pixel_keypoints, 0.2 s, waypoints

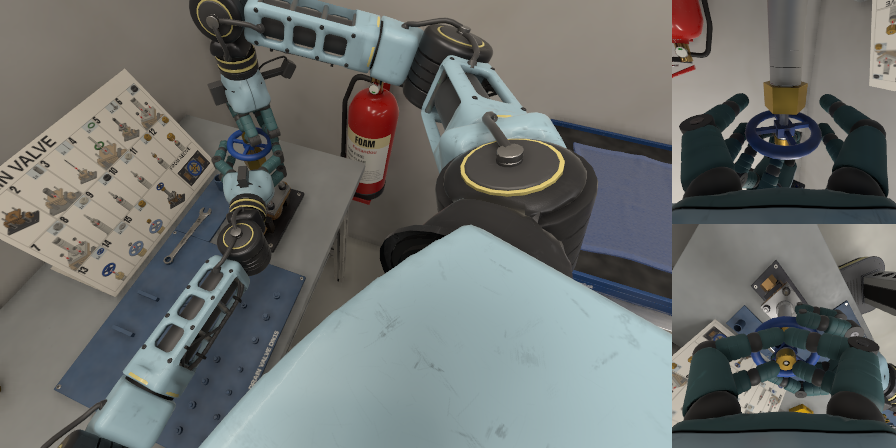R -150 -167 592, -1 53 85, 50 74 -45, 0, tips 19 -7 109, 19 7 108, -19 16 106, -19 -12 106. L -163 -140 604, -11 -80 59, -99 10 -5, 73, tips 19 45 131, 19 -44 131, -19 -47 131, -19 47 131. Base. Head -52 58. Camera 669, 0 -53 -85

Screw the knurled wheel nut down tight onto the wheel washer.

R408291520422370517425380516t500501499i500499499m500498502r500502502 L413460502391394502441388503t500500500i500500500m500544492r500456492
